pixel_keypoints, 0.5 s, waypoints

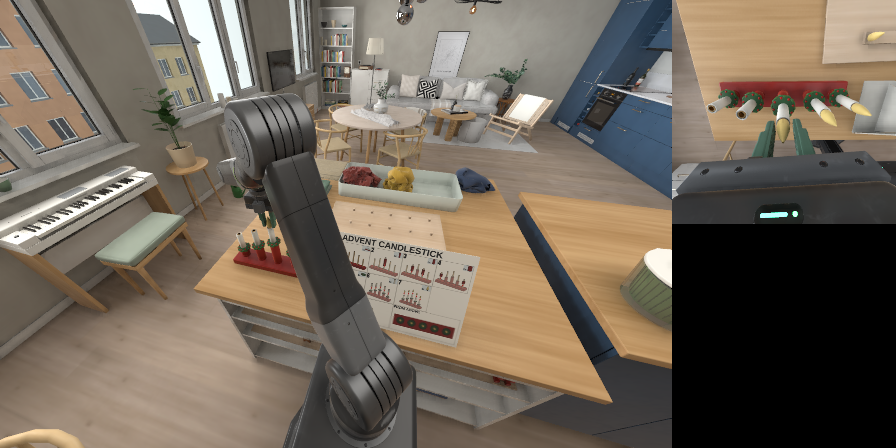R -238 -3 799, 0 76 65, 98 12 -14, 25. Base. Head 15 40. Camera 755, 0 -76 -65

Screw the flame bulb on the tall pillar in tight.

R426455499428499489438496510 B500500500 E499500
